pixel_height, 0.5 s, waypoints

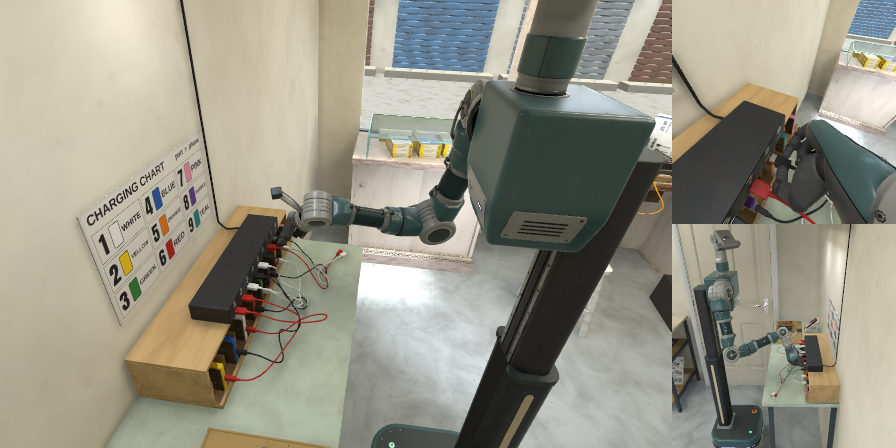R -137 606 853, -51 86 -3, 4 6 100, 4, tips 18 33 107, 18 59 109, 7 45 63, -10 43 57, -22 42 51. Base. Camera 731, 2 54 84, 100 -3 0

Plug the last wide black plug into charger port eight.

R277240127500501500496t501505498i501494497m500500501r500501500l500500500 B500500500
